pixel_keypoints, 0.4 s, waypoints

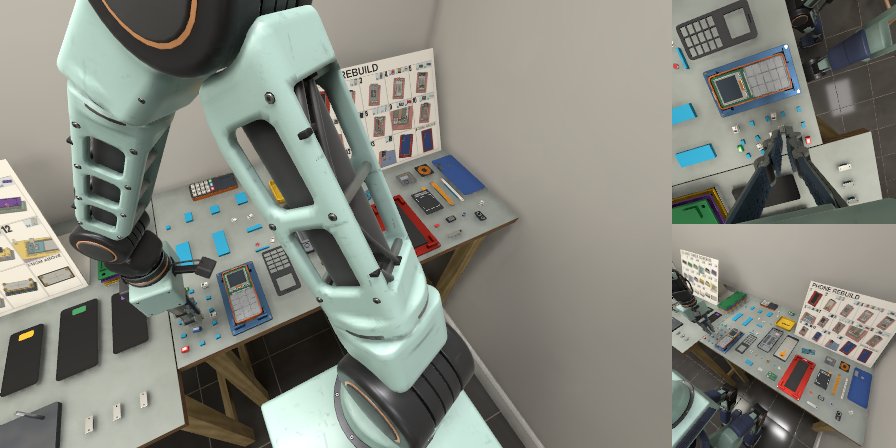R -285 180 619, 0 62 79, 40 72 -56, 8. Base. Camera 660, 0 -62 -78

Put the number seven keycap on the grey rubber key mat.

R363582518383616512385631518 B500500500
